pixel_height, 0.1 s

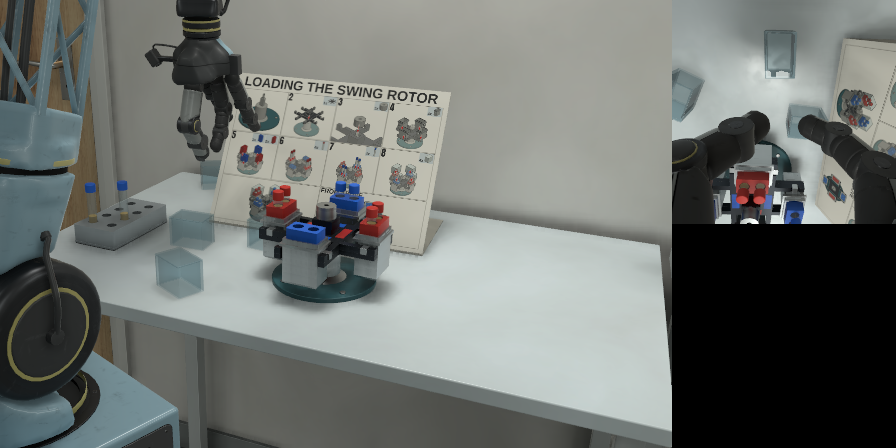R -203 324 1213, 2 100 5, 34 -5 94, 24, tips 0 -25 175, 30 124 157, 0 23 178, -30 115 166. Base. Camera 514, 1 36 93, 100 -3 0

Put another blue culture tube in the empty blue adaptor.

R182141188500499500501t500500500i500500500m500500500r500505496
